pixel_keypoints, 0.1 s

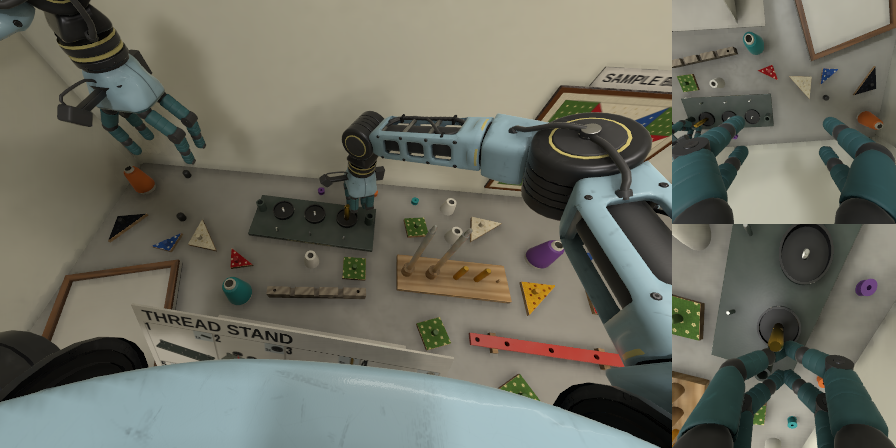R 55 -50 675, 0 51 86, -21 -84 50, 0, tips 16 -3 129, 19 6 129, -19 5 131, -19 -4 131. L -282 -132 435, 1 51 86, -98 -18 11, 80, tips 18 48 131, 19 -48 131, -19 -49 131, -19 48 131. Base. Head 5 59. Camera 619, 0 -51 -86

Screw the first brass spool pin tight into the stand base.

R521426494518478495517469495t502521486i500466475m500463470r500537471 L277272500302374501358388499t500500500i500500500m500500500r500500500 B500500500
